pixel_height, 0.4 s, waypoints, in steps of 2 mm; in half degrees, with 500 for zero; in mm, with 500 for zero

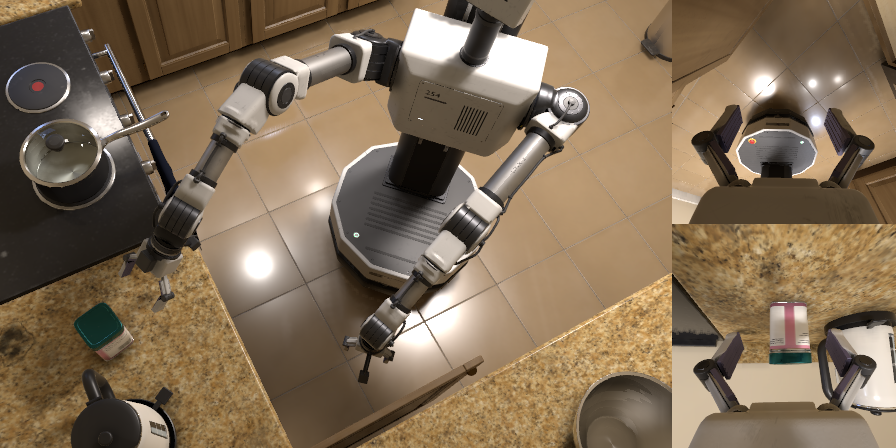R -311 1313 431, -45 77 -46, 72 0 -70, 96. L 213 1683 400, 0 100 0, -96 0 29, 96. Camera 2317, 7 91 42, 100 -8 0

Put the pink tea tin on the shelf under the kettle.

R111320493474498523500 L365352317500500500500
